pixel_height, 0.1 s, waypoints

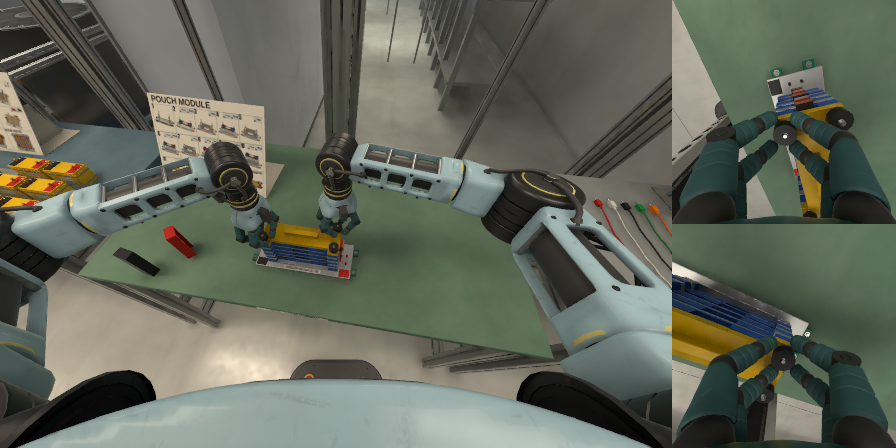R 5 483 335, 1 100 0, 96 -1 27, 12, tips 18 -14 131, 19 14 131, -19 14 131, -19 -14 131. L -186 481 305, 0 100 0, 41 0 91, 12, tips 18 14 131, 19 -14 131, -19 -14 131, -19 14 131. Base. Head 0 54. Camera 622, 0 82 58, 100 0 0

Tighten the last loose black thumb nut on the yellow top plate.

R337225139500397500501i500500500m500500500r500500500 L262235140500396500501t500500500i500500500m500500500r500500500 B500500500 E503499
